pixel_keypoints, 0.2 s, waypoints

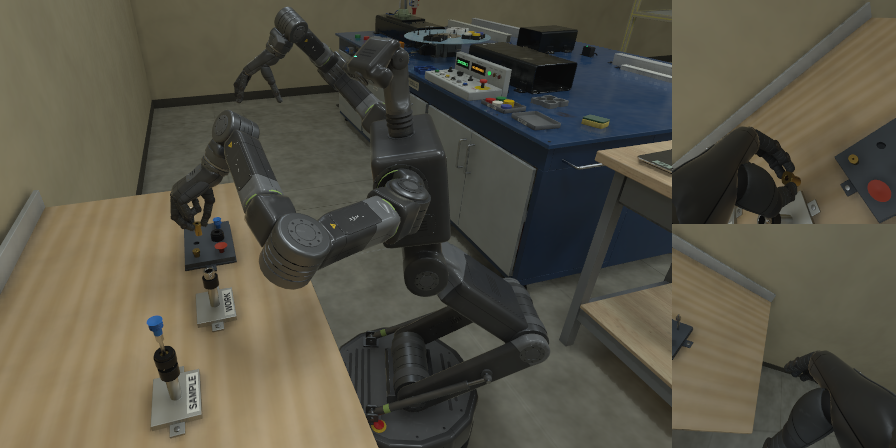R -223 -364 1324, 1 86 52, -100 -2 6, 96, tips 15 -12 123, 21 106 124, 4 106 125, -13 107 122, -28 104 102. L -299 -4 982, 1 85 52, 95 -16 25, 10, tips 15 -34 124, 23 -59 125, 6 -59 125, -10 -42 56, -22 -42 51. Camera 1525, -1 -86 -52

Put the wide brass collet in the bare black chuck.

R418248500442312500403312500 L354436453369513454360515457t501492498i499505498m500505498r500500500l501501501
